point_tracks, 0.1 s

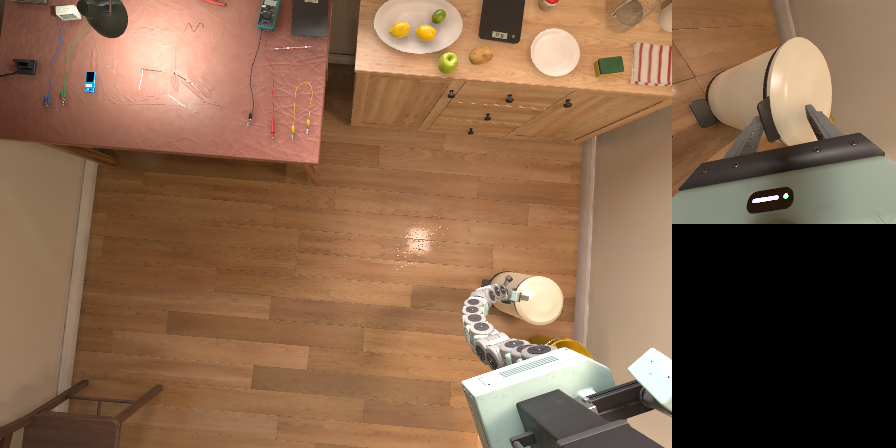R 928 368 1855, 75 20 63, 62 9 -78, 72. Base. Camera 2251, 0 -6 -100
0: (506.4, 293.4, 1.779)
1: (508.1, 293.0, 1.891)
2: (526.5, 297.4, 1.819)
base: (0.000, 0.000, 0.000)

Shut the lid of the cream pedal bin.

0: (503.6, 292.6, 1.765)
1: (504.5, 292.0, 1.880)
2: (525.2, 296.9, 1.800)
